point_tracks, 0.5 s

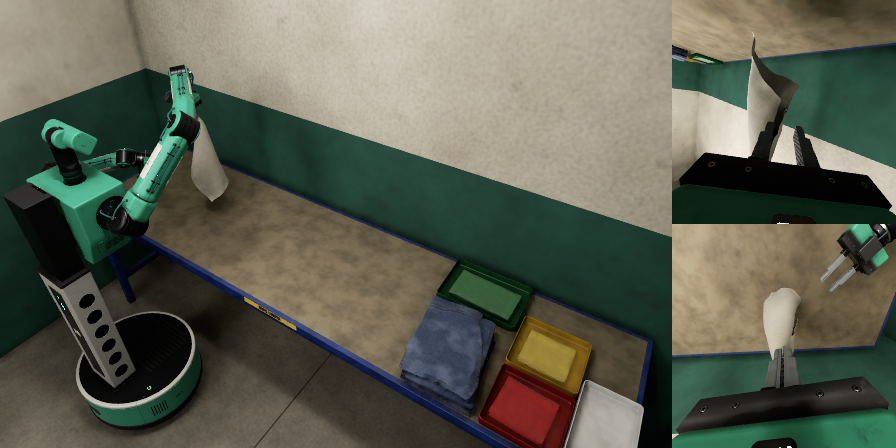R -634 -473 2069, 7 69 72, -89 -28 35, 2. L -787 -302 2225, 95 1 31, -24 -61 76, 29. Base. Camera 1470, 0 -78 -63
0: (184.8, 92.8, 1.983)
1: (194.8, 117.4, 2.066)
2: (191.0, 116.4, 2.073)
10: (143.7, 158.6, 2.188)
11: (170.9, 157.5, 2.243)
12: (170.6, 162.7, 2.206)
base: (0.000, 0.000, 0.000)

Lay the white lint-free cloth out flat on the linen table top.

0: (184.1, 93.4, 1.979)
1: (194.2, 118.4, 2.058)
2: (191.4, 117.1, 2.068)
10: (147.8, 158.9, 2.177)
11: (174.7, 157.0, 2.238)
12: (175.1, 162.4, 2.199)
